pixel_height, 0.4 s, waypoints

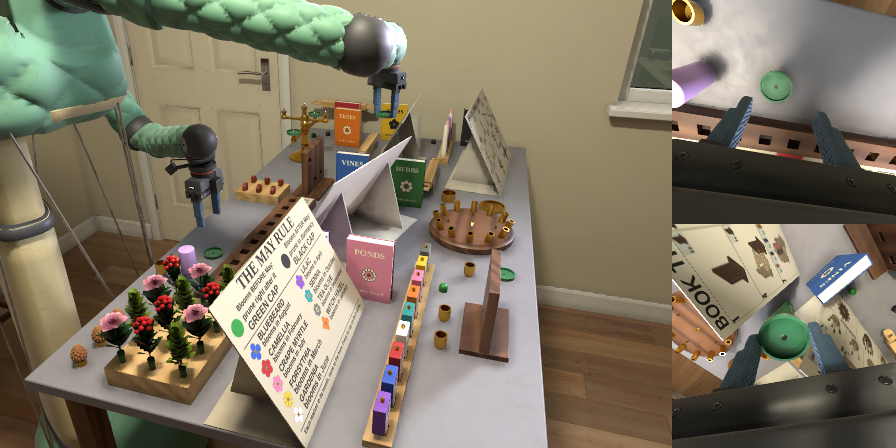R 148 430 1523, 0 100 -1, -69 0 72, 53. L -339 636 1242, 0 100 1, 33 -1 95, 69. Base. Camera 750, 0 47 88, 100 0 0

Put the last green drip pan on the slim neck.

R367107300501443500492 L208224093499495500500 B500500500
